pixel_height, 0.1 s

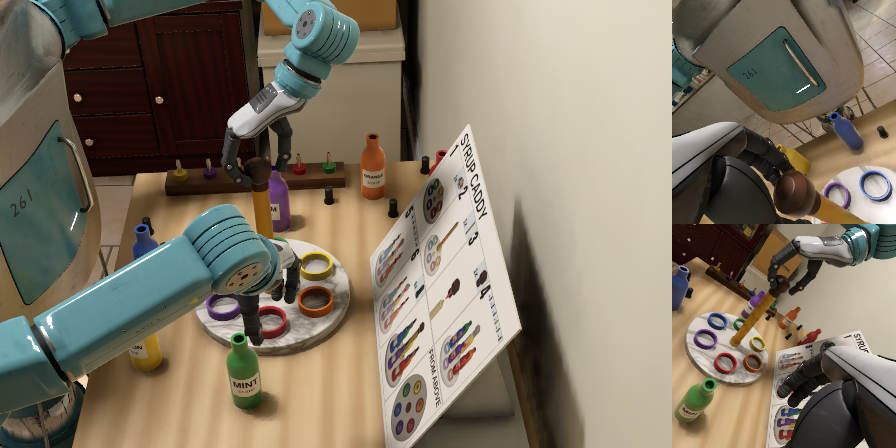R -108 779 773, 0 100 0, 33 0 94, 59, tips 15 10 124, 21 84 125, 4 84 125. L -136 767 1049, 0 100 0, 92 0 40, 41, tips 15 -17 124, 24 -75 126, 7 -72 127. Base. Camera 1026, -2 64 77, 100 4 0

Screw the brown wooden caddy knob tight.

R269312247500500500501t500501500i500500500m500500500 L260168258501500500525t500511500i499487499m500482497 B500500500
